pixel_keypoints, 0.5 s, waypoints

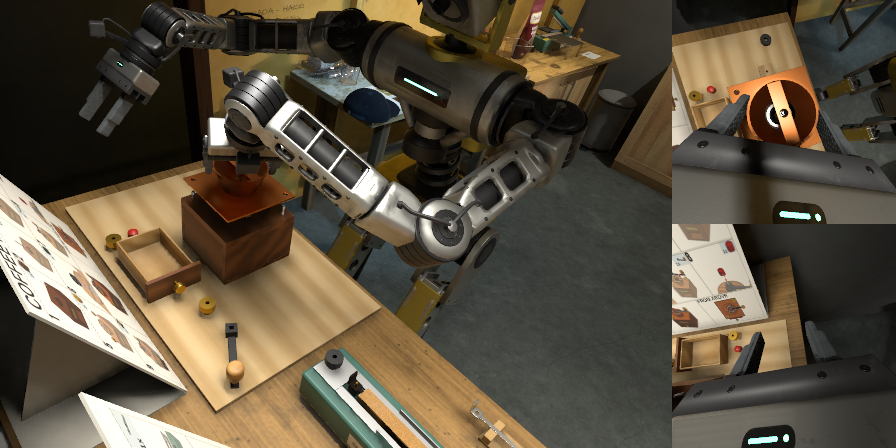R -428 -185 903, -59 81 3, -70 -52 48, 58. L -155 -95 825, -26 28 92, 96 -1 27, 91. Base. Camera 643, 16 -78 -61

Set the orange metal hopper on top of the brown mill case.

R300263500 L411385518434429514373428518 B500500500
